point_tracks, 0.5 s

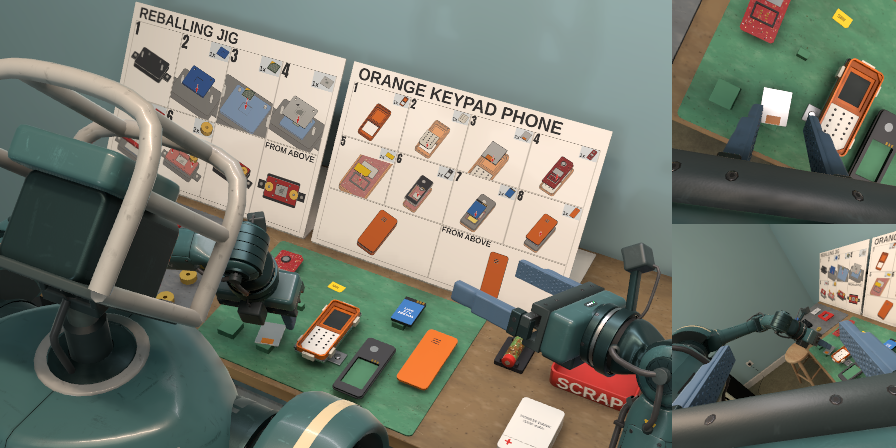R 170 62 1107, -72 -37 59, 67 -15 73, 110. L -92 133 1502, 13 47 87, 96 15 -22, 44. Camera 1105, -1 -78 -63
0: (595.0, 330.5, 1.037)
1: (460.6, 293.9, 1.060)
2: (529.3, 270.3, 1.155)
10: (254.7, 280.3, 1.397)
11: (292.4, 319.9, 1.495)
12: (249.8, 312.4, 1.509)

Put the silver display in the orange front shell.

0: (595.2, 330.6, 1.037)
1: (460.8, 294.0, 1.060)
2: (529.5, 270.5, 1.155)
10: (248.7, 284.9, 1.403)
11: (286.2, 321.4, 1.503)
12: (243.6, 314.7, 1.516)
